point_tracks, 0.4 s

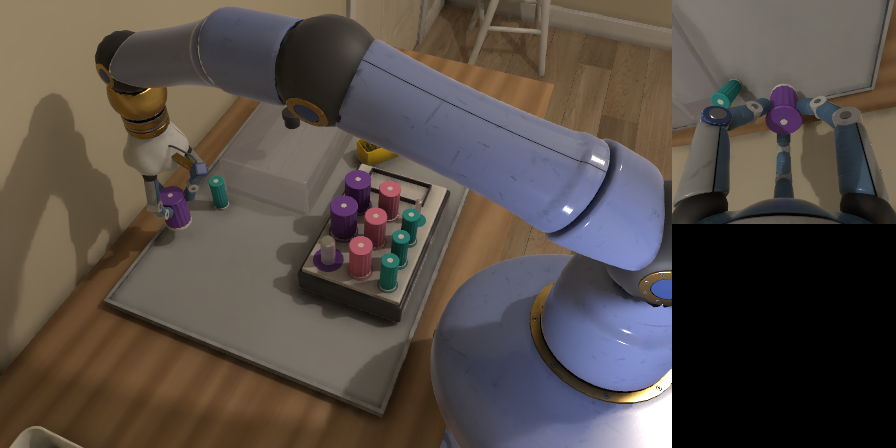R -257 -41 908, 0 63 78, -92 30 -25, 35, tips 0 -25 146, 21 13 146, -24 13 146. Base. Camera 780, -1 -64 -77
0: (152.3, 140.0, 0.815)
1: (188.2, 191.9, 0.915)
2: (153.0, 202.1, 0.901)
3: (0.000, -0.025, 0.146)
4: (0.021, 0.013, 0.146)
5: (-0.024, 0.013, 0.146)
base: (0.000, 0.000, 0.000)

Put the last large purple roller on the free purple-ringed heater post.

0: (183.4, 134.5, 0.781)
1: (212.5, 190.6, 0.879)
2: (186.4, 198.3, 0.869)
3: (0.000, -0.010, 0.140)
4: (0.002, 0.001, 0.136)
5: (-0.004, 0.003, 0.136)
